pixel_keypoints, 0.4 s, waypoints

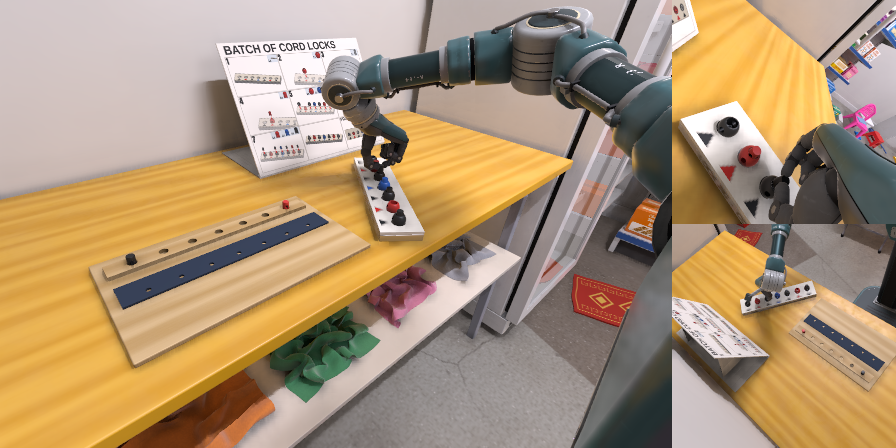R 102 -119 804, 1 85 52, 89 -25 38, 1, tips 18 34 106, 19 56 108, 7 45 63, -10 43 56, -22 42 51. Base. Camera 367, 4 -84 -53

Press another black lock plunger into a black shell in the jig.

R550316479544401482549399479t501505498i501495497m500500500r500499500l501500500 B500500500
